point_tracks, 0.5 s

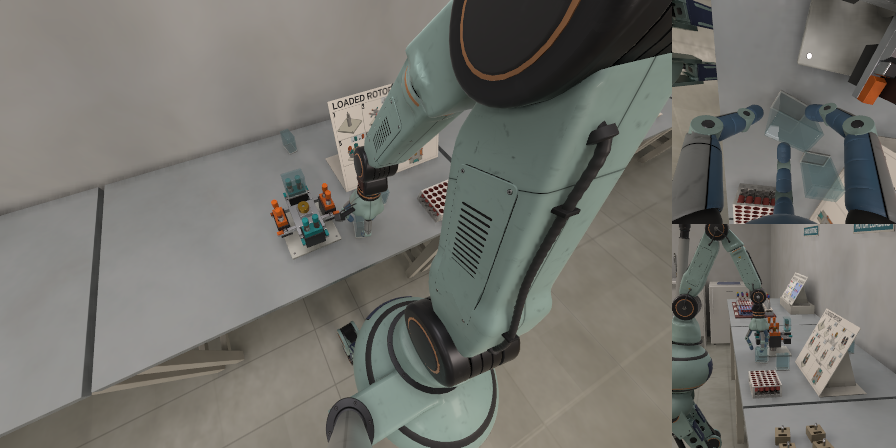R 81 -4 684, 0 50 87, -10 -86 49, 55, tips 0 -35 147, 31 18 147, -31 18 147. Base. Camera 665, 0 -50 -87
0: (366.3, 198.3, 0.580)
1: (363.4, 232.4, 0.665)
2: (359.4, 211.3, 0.702)
3: (0.000, -0.035, 0.147)
4: (0.031, 0.018, 0.147)
5: (-0.031, 0.018, 0.147)
base: (0.000, 0.000, 0.000)

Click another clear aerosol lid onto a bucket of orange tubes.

0: (366.3, 198.3, 0.580)
1: (362.7, 228.6, 0.672)
2: (360.1, 214.8, 0.696)
3: (0.000, -0.021, 0.147)
4: (0.020, 0.012, 0.147)
5: (-0.020, 0.012, 0.147)
